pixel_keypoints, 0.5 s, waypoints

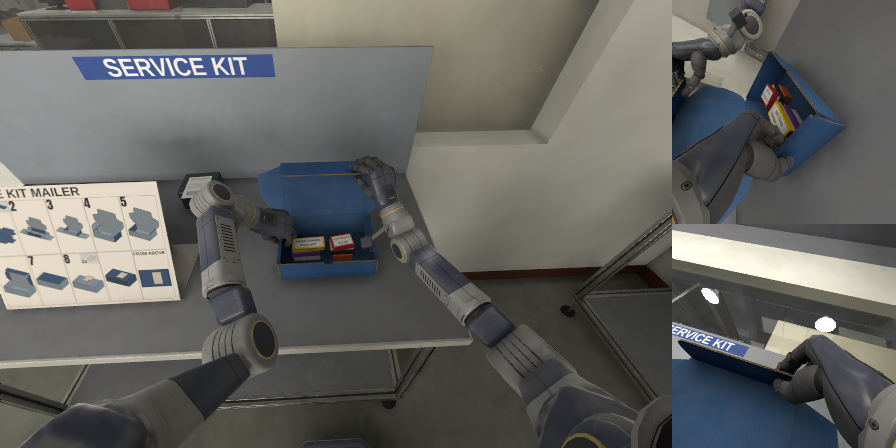R 51 -142 693, -54 -53 65, 1 -78 -62, 0, tips 16 37 124, 23 52 126, 5 53 126, -13 53 123, -27 49 109. L -149 50 747, -2 43 90, -100 4 -4, 4, tips 14 -37 124, 20 -55 125, 3 -56 125, -13 -56 121, -28 -51 109. Base. Camera 1474, 0 -71 -71

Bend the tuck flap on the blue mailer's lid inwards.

R555428441521430476523400466t499484500i499520499m500520500r501526499l500523500 L438498499440526499451525499t500504500i499496500m500496500r500496500l499497500
